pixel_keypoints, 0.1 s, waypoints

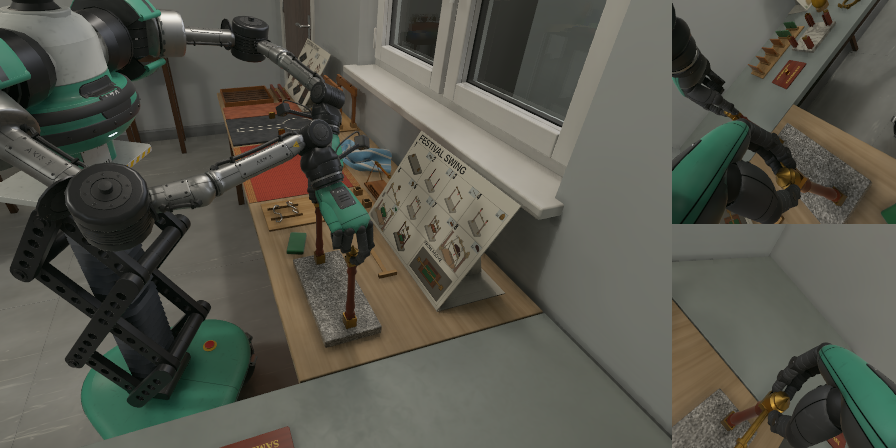R 30 53 748, -1 81 58, 59 47 -65, 17, tips 15 30 124, 24 63 125, 7 62 125, -10 43 56, -22 42 51. L -41 -68 921, -1 82 58, 6 -58 82, 16, tips 16 -31 124, 24 -61 125, 6 -63 124, -10 -43 56, -22 -42 51. Base. Camera 697, 1 -82 -58

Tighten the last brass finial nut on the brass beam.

R517460500512536493518545505t502513496i499494498m500495498r500499500l501499501 L481383500482452493481459507t500481494i498511496m500509497r500501500l501501500 B500501500
